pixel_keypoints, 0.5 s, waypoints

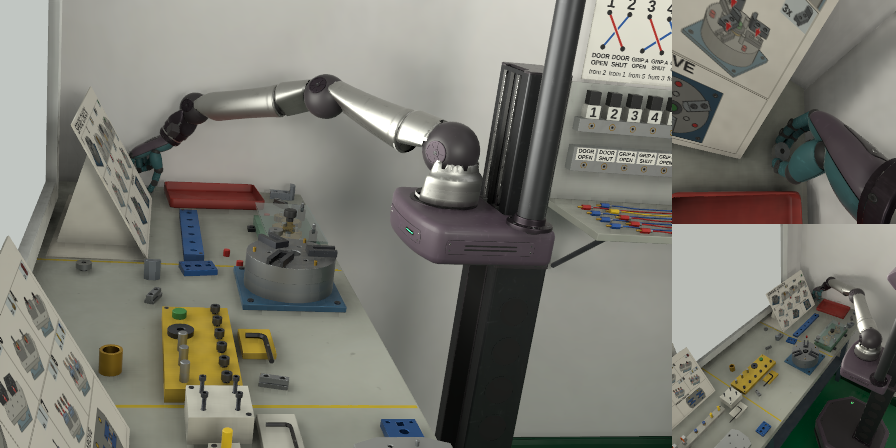R -476 -93 2177, -11 95 30, -99 -13 3, 21, tips 15 29 124, 24 65 125, 6 66 125, -10 41 58, -21 40 52. Base. Camera 631, 11 -95 -30

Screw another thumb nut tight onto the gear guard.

R313344490316417490306415490t502516495i499492498m500491497r500502498l500501499
